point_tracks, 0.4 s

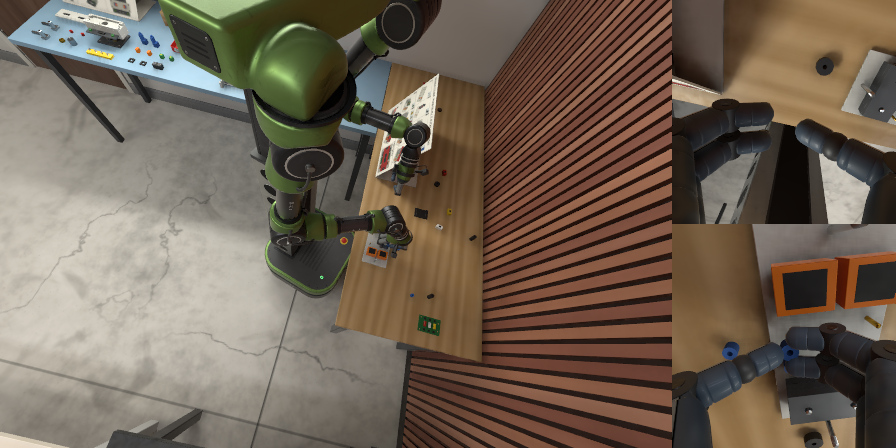R 212 90 1129, -17 36 92, -95 -31 -6, 1, tips 0 -9 129, 12 10 131, -12 8 130. L 233 -156 1101, -10 30 95, -13 94 -31, 16, tips 0 17 130, 12 -16 130, -12 -16 130. Base. Camera 1069, 11 -39 -91
0: (398.8, 235.8, 1.019)
1: (389.9, 246.1, 1.130)
2: (385.1, 244.5, 1.129)
3: (0.000, -0.009, 0.129)
4: (0.012, 0.010, 0.131)
5: (-0.012, 0.008, 0.130)
10: (404.5, 168.6, 0.987)
11: (393.9, 187.4, 1.096)
12: (394.4, 179.3, 1.107)
13: (0.000, 0.017, 0.130)
14: (0.012, -0.016, 0.130)
15: (-0.012, -0.016, 0.130)
base: (0.000, 0.000, 0.000)

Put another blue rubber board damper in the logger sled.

0: (398.3, 236.1, 1.024)
1: (389.3, 246.4, 1.135)
2: (384.7, 244.9, 1.134)
3: (0.000, -0.006, 0.128)
4: (0.012, 0.007, 0.130)
5: (-0.012, 0.007, 0.130)
10: (404.5, 168.6, 0.987)
11: (393.8, 187.4, 1.096)
12: (394.4, 179.3, 1.107)
13: (0.000, 0.018, 0.130)
15: (-0.012, -0.015, 0.130)
